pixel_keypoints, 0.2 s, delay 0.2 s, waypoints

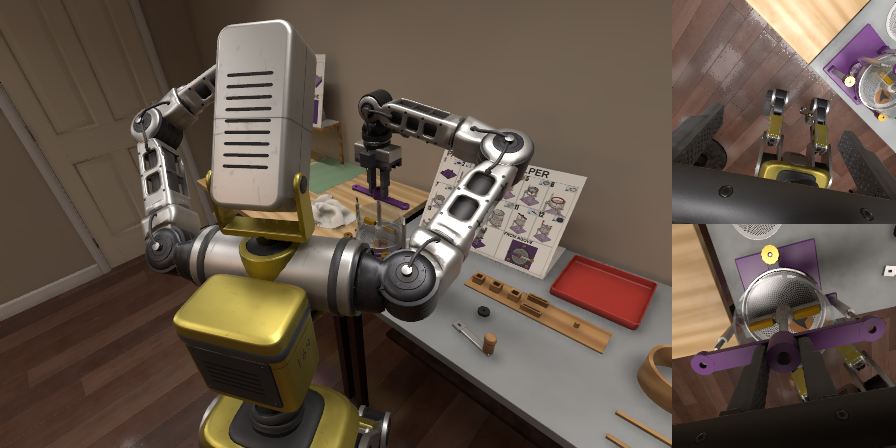R 108 -86 851, 10 84 54, 67 35 -66, 29. L -148 -198 834, 10 84 54, 95 9 -31, 110. Base. Camera 704, -10 -84 -54

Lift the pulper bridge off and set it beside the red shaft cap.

R540369487538436477544439498 L430305500 B500500500
